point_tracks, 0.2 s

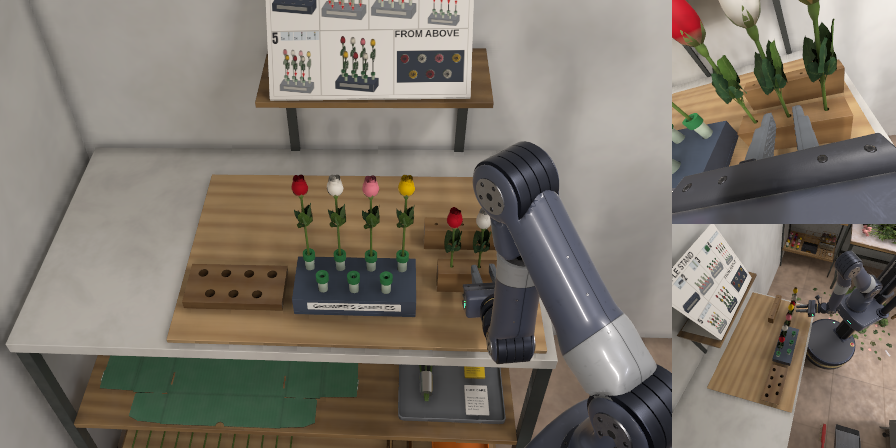R 292 94 1430, -3 -48 88, 100 -7 -1, 24. Base. Camera 2014, -5 -69 -72
0: (495.7, 305.9, 1.325)
1: (471.1, 271.3, 1.430)
2: (493.4, 269.8, 1.430)
base: (0.000, 0.000, 0.000)

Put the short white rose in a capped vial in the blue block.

0: (495.2, 301.7, 1.332)
1: (470.9, 267.6, 1.437)
2: (493.0, 266.1, 1.437)
